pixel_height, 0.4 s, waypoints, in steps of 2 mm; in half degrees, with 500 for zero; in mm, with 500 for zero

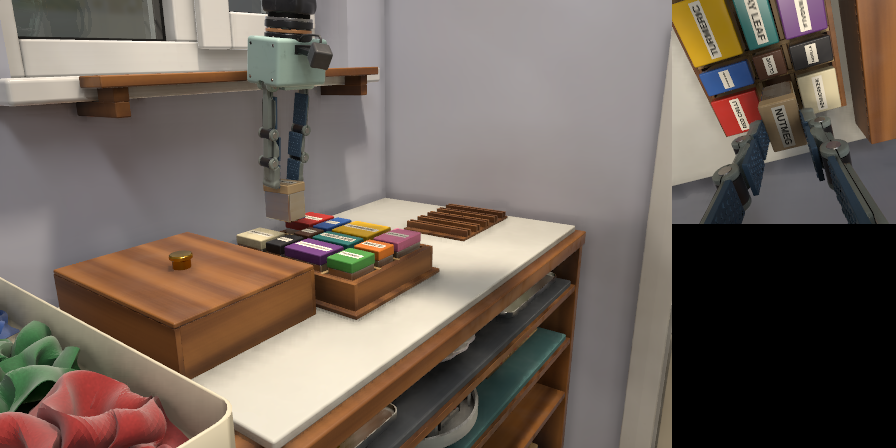R -80 139 791, -10 99 8, -65 0 -76, 34. Camera 1080, -1 27 96, 100 3 0

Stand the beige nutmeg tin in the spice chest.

R282171468501499501490
